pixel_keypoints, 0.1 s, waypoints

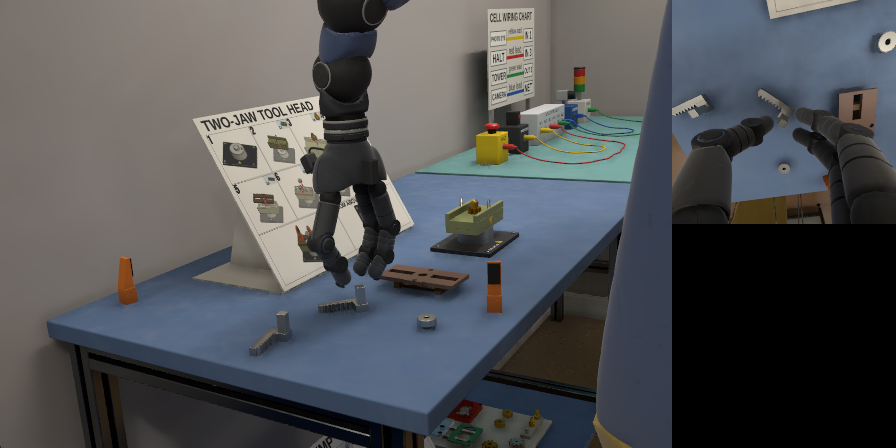R 27 59 1021, 7 97 24, 73 -22 65, 26, tips 0 -25 176, 15 23 178, -15 23 178. Camera 1233, -7 -97 -25

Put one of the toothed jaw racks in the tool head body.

R512460506507591507528579504t500499500i500500500m500500500
